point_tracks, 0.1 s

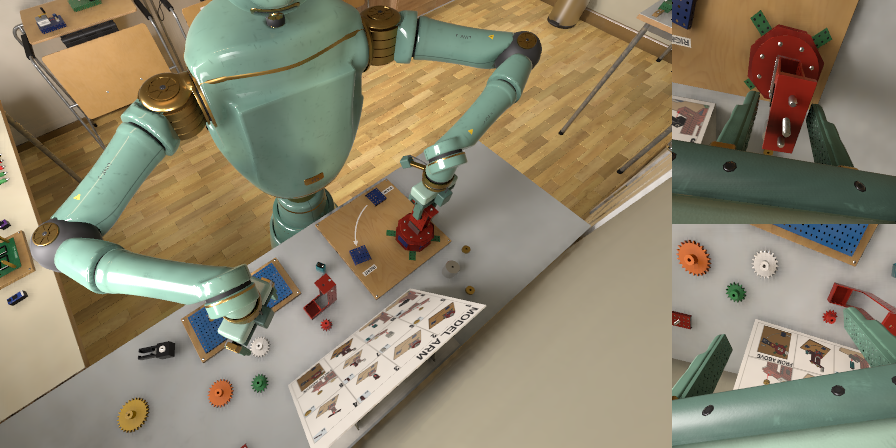R -159 204 671, 2 50 87, 36 -81 46, 110. L 239 -39 866, 3 50 86, 80 -53 28, 47. Base. Camera 913, -1 -49 -87
0: (243.1, 305.3, 0.566)
1: (243.0, 352.2, 0.641)
2: (272.4, 292.6, 0.700)
10: (434.5, 180.8, 0.763)
11: (433.0, 201.9, 0.876)
12: (414.8, 214.8, 0.857)
base: (0.000, 0.000, 0.000)

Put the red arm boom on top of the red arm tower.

0: (243.2, 305.6, 0.567)
1: (248.0, 342.6, 0.650)
2: (268.3, 301.4, 0.691)
10: (435.6, 178.5, 0.754)
11: (434.0, 200.1, 0.867)
12: (415.6, 213.1, 0.848)
